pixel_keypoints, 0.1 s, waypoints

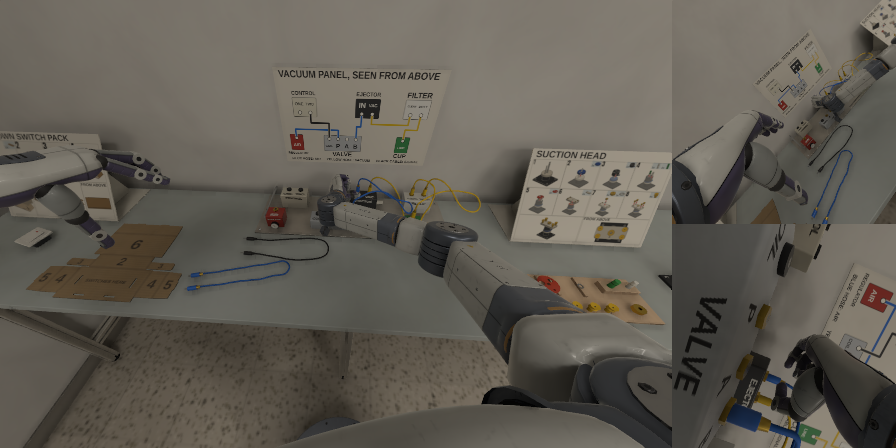R 64 -127 851, 76 -19 63, -59 -61 53, 13, tips 17 27 107, 17 67 108, 7 44 71, -10 41 62, -21 39 56. L -309 -25 357, 16 43 89, -42 84 -34, 96, tips 15 12 123, 21 -106 124, 4 -106 125, -13 -107 122, -28 -104 102. Base. Head -13 46. Camera 616, 0 -70 -72

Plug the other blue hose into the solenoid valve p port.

R470440384502437397499432392t500500500i500500500m500500502r500500503l500500503 L197393502270524501324431502 B500500500 E500500
